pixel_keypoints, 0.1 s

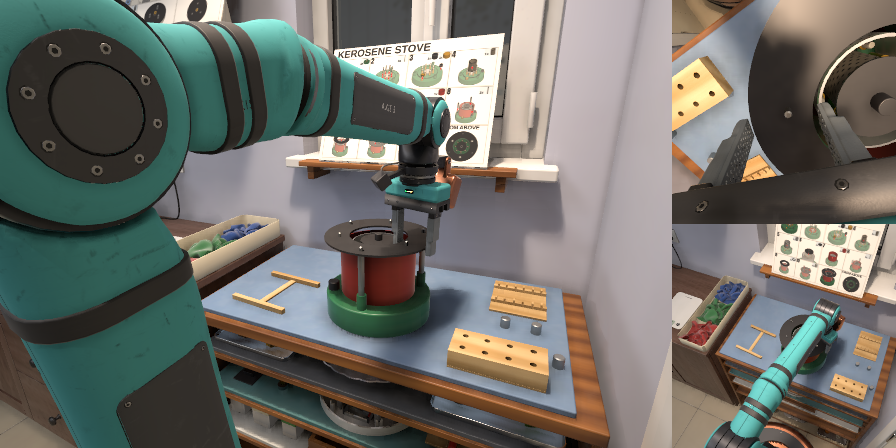R 148 38 720, 1 95 31, -71 -21 67, 62. Camera 449, -3 -95 -31

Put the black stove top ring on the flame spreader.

R580436500596537497558521503
